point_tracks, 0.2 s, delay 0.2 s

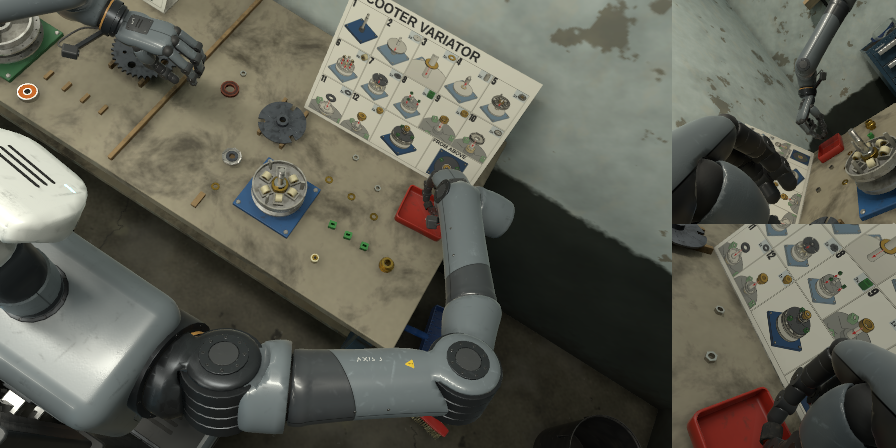R 200 -44 1189, -16 37 92, -12 -93 35, 2, tips 17 33 123, 25 60 125, 6 44 68, -13 41 60. L -289 -278 1072, 37 48 80, -89 -5 44, 31, tips 17 -23 123, 26 -70 124, 6 -71 125, -15 -71 121. Base. Camera 1106, 17 -38 -91
0: (451.0, 176.6, 1.079)
1: (431.8, 206.8, 1.185)
2: (429.9, 197.2, 1.192)
3: (0.017, 0.033, 0.123)
4: (0.025, 0.060, 0.125)
5: (0.006, 0.044, 0.068)
6: (-0.013, 0.041, 0.060)
10: (140.9, 27.9, 0.976)
11: (171.4, 76.5, 1.083)
12: (192.5, 74.6, 1.061)
13: (0.017, -0.023, 0.123)
14: (0.026, -0.070, 0.124)
15: (0.006, -0.071, 0.125)
16: (-0.015, -0.071, 0.121)
base: (0.000, 0.000, 0.000)

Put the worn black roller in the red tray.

0: (449.0, 187.2, 1.113)
1: (430.4, 215.4, 1.220)
2: (429.0, 206.5, 1.227)
3: (0.018, 0.037, 0.123)
4: (0.025, 0.056, 0.124)
5: (0.006, 0.044, 0.069)
6: (-0.014, 0.042, 0.060)
10: (140.8, 27.9, 0.977)
11: (171.4, 76.5, 1.084)
12: (192.3, 74.6, 1.061)
13: (0.017, -0.023, 0.124)
15: (0.006, -0.070, 0.125)
